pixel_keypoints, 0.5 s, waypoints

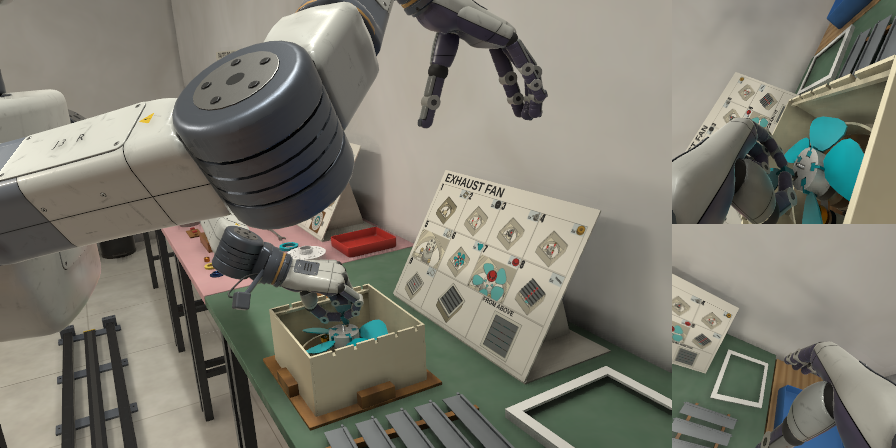R 160 -129 668, 8 95 29, 98 -13 14, 96, tips 15 -12 123, 21 106 124, 4 106 125, -13 107 122, -28 104 102. L 20 165 1007, 49 74 47, -87 34 36, 0, tips 17 -35 106, 19 -55 108, 7 -45 63, -10 -42 56, -22 -42 51. Base. Camera 1346, -8 -95 -29

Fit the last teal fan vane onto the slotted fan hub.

R636168501t500500500 L475572500t501495498i501505498m500500500r499500501l500500500 B500500500
